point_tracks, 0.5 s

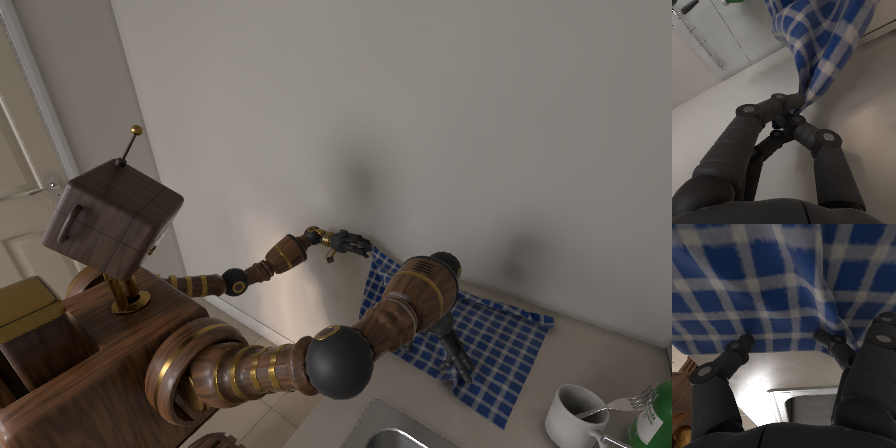R 218 318 781, -7 94 33, 81 25 -54, 70, tips 0 -45 145, 23 99 132, 0 43 147, -23 103 129. L 115 92 1177, 88 20 -43, 26 56 78, 0, tips 0 -2 141, 23 13 140, 0 -14 150, -23 12 140. Camera 1569, -2 -89 -45
0: (433.0, 312.0, 0.741)
1: (407.6, 345.7, 0.805)
2: (443.0, 362.8, 0.757)
3: (0.000, -0.045, 0.145)
4: (0.023, 0.099, 0.132)
5: (0.000, 0.043, 0.147)
6: (-0.023, 0.103, 0.129)
10: (337.6, 240.8, 1.229)
11: (367.1, 249.5, 1.185)
12: (366.1, 246.7, 1.169)
13: (0.000, -0.002, 0.141)
14: (0.023, 0.013, 0.140)
15: (0.000, -0.014, 0.150)
16: (-0.023, 0.012, 0.140)

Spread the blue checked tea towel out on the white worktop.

0: (433.2, 312.6, 0.741)
1: (407.1, 346.0, 0.806)
2: (444.0, 363.7, 0.756)
3: (0.000, -0.044, 0.145)
4: (0.023, 0.103, 0.128)
5: (0.000, 0.046, 0.147)
6: (-0.023, 0.103, 0.128)
10: (337.7, 240.8, 1.229)
11: (367.1, 249.5, 1.185)
12: (366.1, 246.7, 1.169)
13: (0.000, -0.018, 0.130)
15: (0.000, 0.011, 0.139)
16: (-0.023, 0.013, 0.140)
